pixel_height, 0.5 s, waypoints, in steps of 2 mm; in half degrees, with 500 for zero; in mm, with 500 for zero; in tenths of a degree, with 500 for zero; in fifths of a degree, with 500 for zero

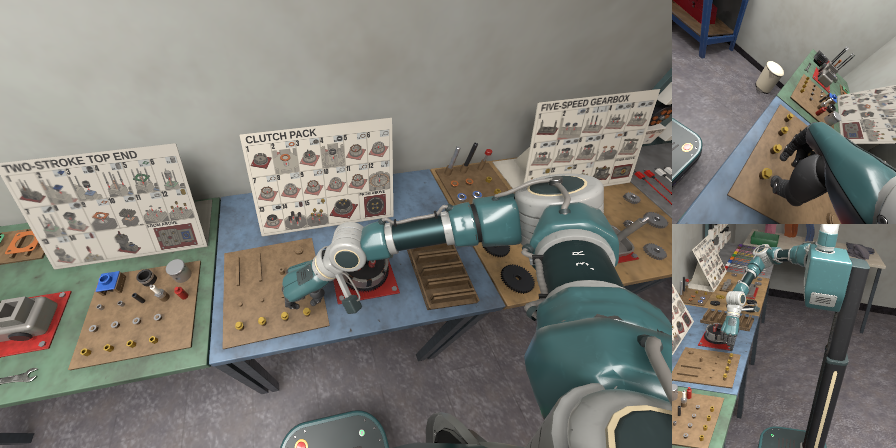R -74 648 252, 0 100 1, -98 0 -21, 13, tips 15 27 124, 15 67 126, 6 43 74, -10 41 66, -21 39 59. Base. Head -11 53. Camera 1528, 0 80 60, 100 0 0

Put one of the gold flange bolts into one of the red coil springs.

R305308421501506500501t500500500i500499500m500500500r500500500l500500500 B500500500
